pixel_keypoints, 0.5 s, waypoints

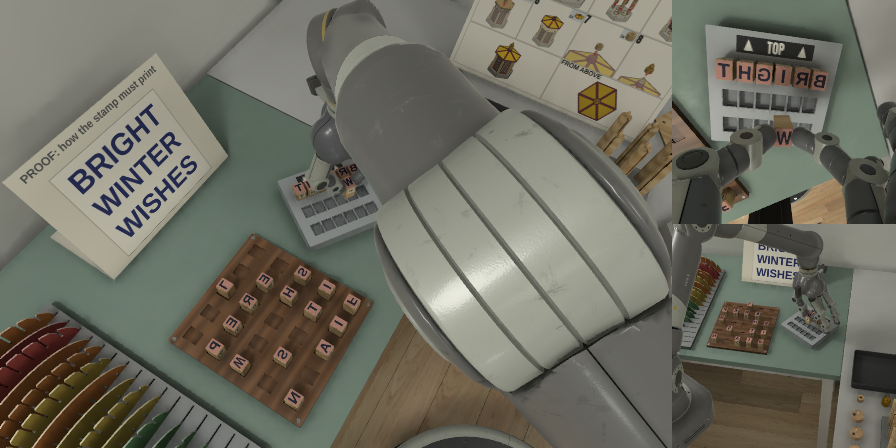R 20 -73 800, 1 46 89, 87 -44 22, 13, tips 0 -19 175, 30 95 176, 0 17 177, -30 95 176. Camera 749, 5 -49 -87

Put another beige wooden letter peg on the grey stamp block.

R531348532523419530534413526t500508497i500500500m500488495r500501500
